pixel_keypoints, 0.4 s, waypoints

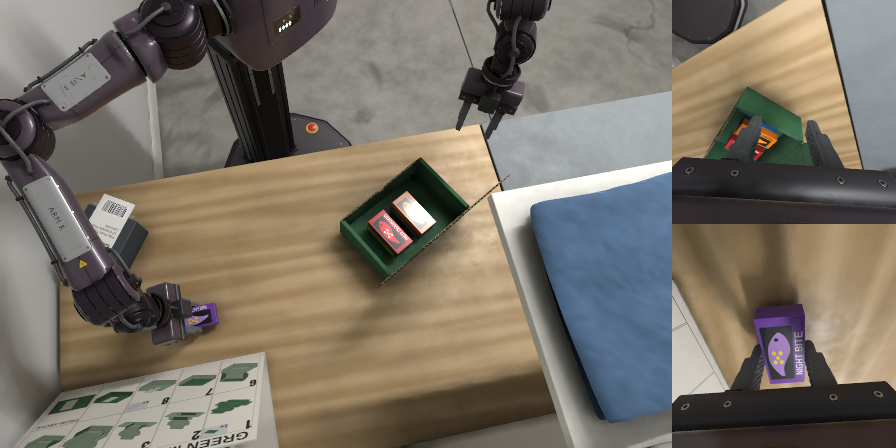R -300 198 1014, 26 26 93, -24 -92 32, 43. L 289 -201 1006, -11 57 81, 94 31 -9, 51. Base. Camera 1054, 1 -33 -94

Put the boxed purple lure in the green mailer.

R320611417359641427355602426 L658286500653363500620348500 B500500500
